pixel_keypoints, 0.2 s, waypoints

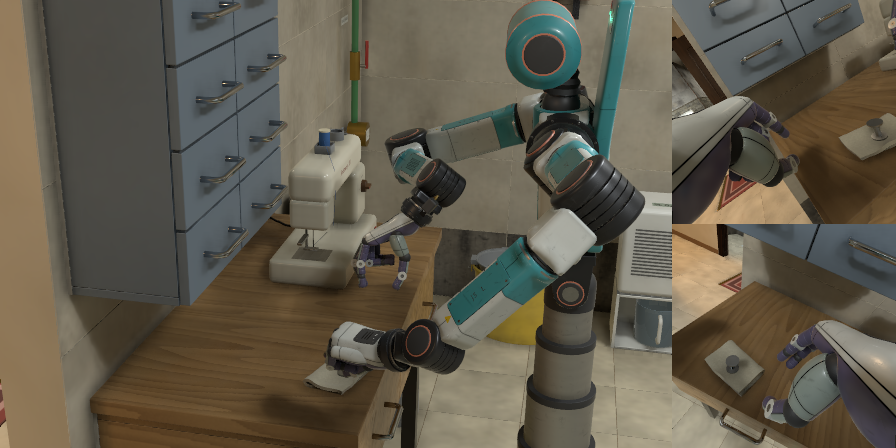R 83 109 1837, -5 100 1, -98 -5 20, 48, tips 15 16 122, 24 79 123, 6 79 123, -8 31 79, -18 32 70. L 11 236 1596, -31 64 70, 78 59 -20, 2, tips 17 -38 122, 21 -80 123, 5 -29 85, -8 -26 73, -17 -29 64. Camera 905, 0 -94 -35

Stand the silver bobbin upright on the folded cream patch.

done
